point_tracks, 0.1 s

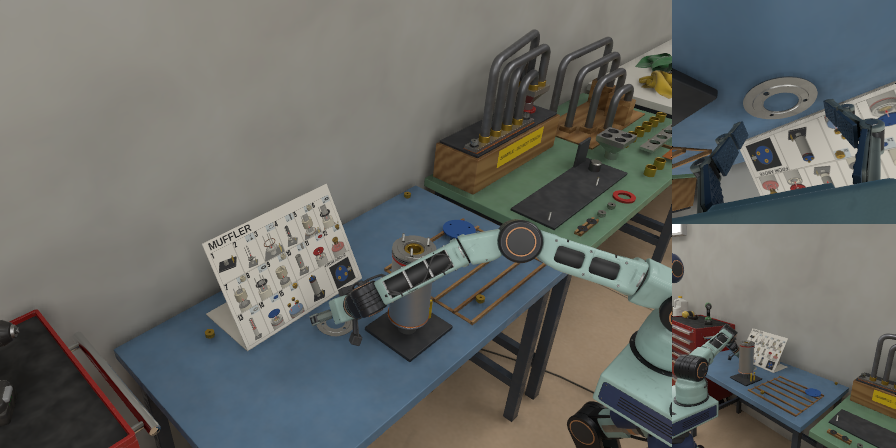R 0 242 1615, -26 26 93, -92 23 -32, 115. Base. Camera 1144, 0 -82 -57
0: (347.5, 307.3, 1.504)
1: (357.7, 306.0, 1.637)
2: (311.5, 320.1, 1.593)
base: (0.000, 0.000, 0.000)

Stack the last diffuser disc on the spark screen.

0: (347.6, 312.4, 1.513)
1: (357.6, 310.6, 1.647)
2: (311.7, 324.8, 1.603)
